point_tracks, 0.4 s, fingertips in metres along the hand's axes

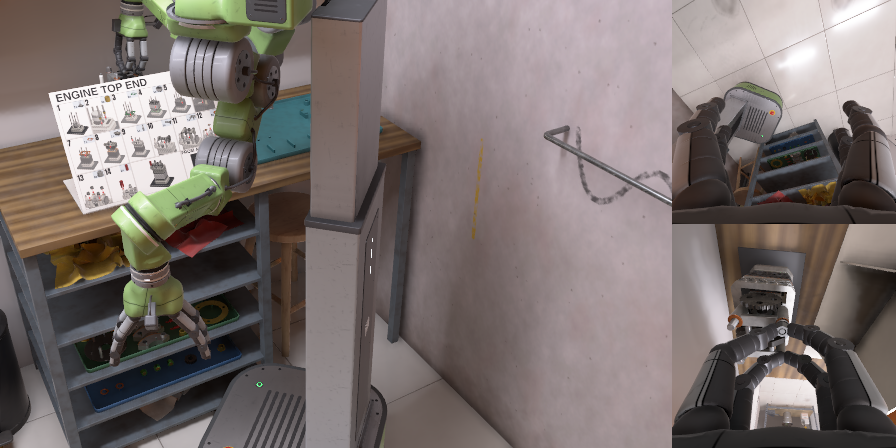R -564 -425 2025, -15 89 44, 66 42 -62, 6, tips 18 -13 146, 18 10 145, -18 5 145, -18 -5 145. L -295 209 1246, -3 84 54, -99 6 -13, 126, tips 18 74 147, 18 -74 147, -18 -74 147, -18 74 147. Base. Camera 1782, 2 -84 -54
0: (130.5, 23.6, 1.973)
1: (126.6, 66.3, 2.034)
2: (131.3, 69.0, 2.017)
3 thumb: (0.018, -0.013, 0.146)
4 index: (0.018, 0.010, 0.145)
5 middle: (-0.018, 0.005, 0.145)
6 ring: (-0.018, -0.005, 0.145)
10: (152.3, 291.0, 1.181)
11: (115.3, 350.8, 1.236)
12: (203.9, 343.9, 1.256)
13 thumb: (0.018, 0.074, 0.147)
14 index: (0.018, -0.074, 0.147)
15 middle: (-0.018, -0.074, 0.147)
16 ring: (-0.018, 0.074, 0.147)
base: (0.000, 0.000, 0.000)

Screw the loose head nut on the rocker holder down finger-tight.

0: (130.5, 24.0, 1.971)
1: (130.0, 64.6, 2.045)
2: (127.2, 67.1, 2.029)
3 thumb: (0.019, 0.014, 0.130)
4 index: (0.018, -0.028, 0.119)
5 middle: (-0.018, -0.031, 0.118)
6 ring: (-0.018, 0.031, 0.118)
10: (152.2, 291.2, 1.181)
11: (115.2, 351.0, 1.236)
12: (203.9, 344.1, 1.256)
